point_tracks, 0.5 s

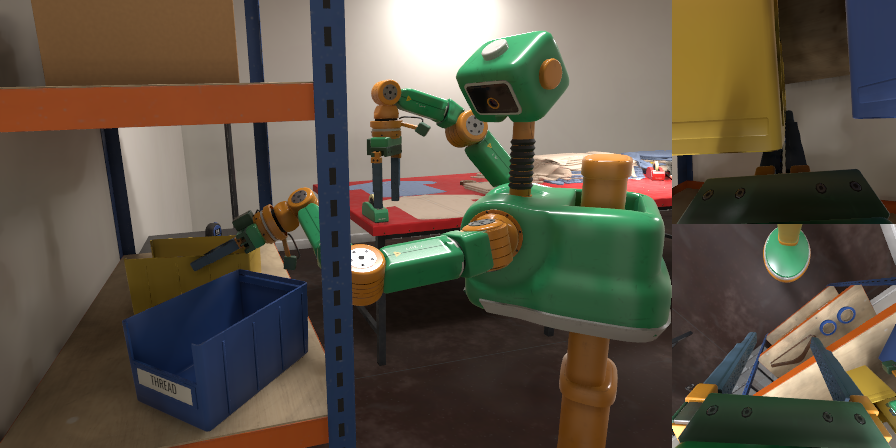R 114 -55 1016, 4 97 24, -51 23 -83, 80. L -257 73 856, -88 46 9, 3 25 -97, 3. Camera 390, -3 -97 -24
0: (385.5, 143.8, 0.987)
1: (395.1, 194.4, 1.057)
2: (376.5, 202.5, 0.974)
10: (253.5, 232.6, 0.845)
11: (196.6, 264.1, 0.845)
12: (199.7, 260.0, 0.867)

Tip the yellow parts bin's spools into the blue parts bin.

0: (386.3, 143.5, 0.987)
1: (395.7, 194.2, 1.057)
2: (377.1, 202.2, 0.974)
10: (253.7, 222.9, 0.840)
11: (196.4, 253.8, 0.841)
12: (199.1, 250.4, 0.861)
